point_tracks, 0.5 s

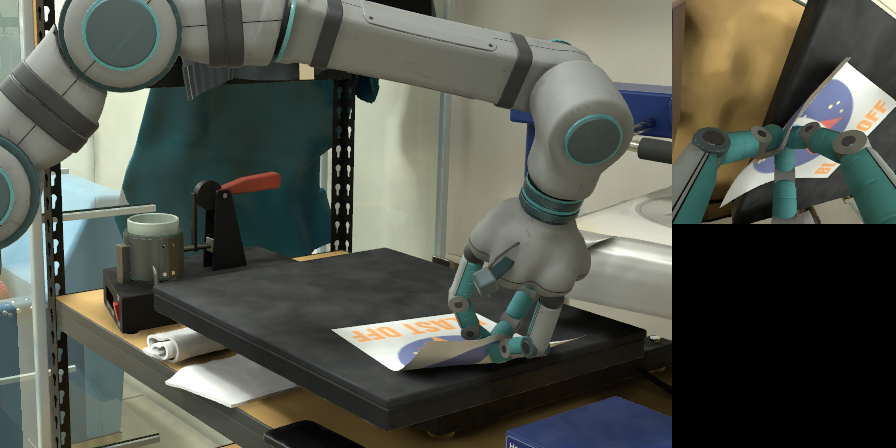R 169 128 1166, -20 80 57, -39 -60 70, 0, tips 0 -11 175, 6 4 174, -7 5 174. Camera 408, 2 -98 -22
0: (527.5, 254.8, 1.097)
1: (498.0, 348.7, 1.159)
2: (488.8, 336.1, 1.173)
3: (0.000, -0.011, 0.175)
4: (0.006, 0.004, 0.174)
5: (-0.007, 0.005, 0.174)

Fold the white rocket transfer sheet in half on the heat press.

0: (492.6, 196.3, 1.145)
1: (490.4, 308.8, 1.165)
2: (472.8, 297.9, 1.194)
3: (0.000, 0.010, 0.161)
4: (-0.018, -0.011, 0.152)
5: (0.017, -0.011, 0.152)
